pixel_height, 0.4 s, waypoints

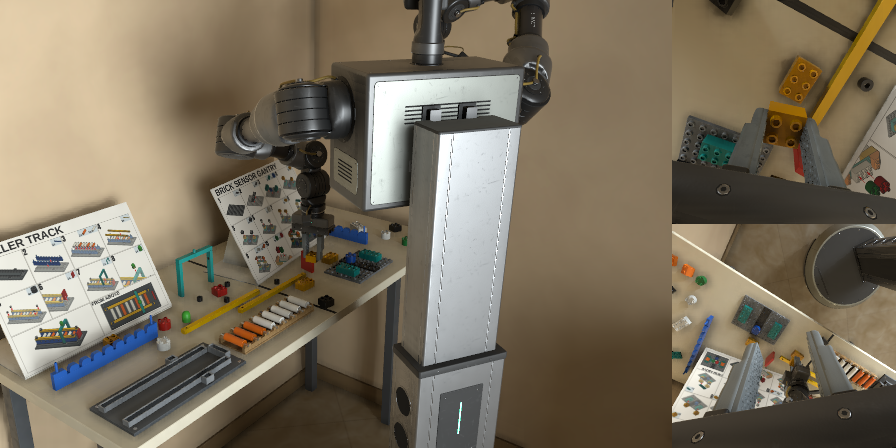R 245 344 1754, 0 100 0, 18 0 -98, 41. L -53 758 1727, 0 100 0, -92 0 39, 30. Base. Camera 855, 1 36 93, 100 -2 0

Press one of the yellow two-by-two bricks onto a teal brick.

R426107511 L341249087500517499470 B500500500
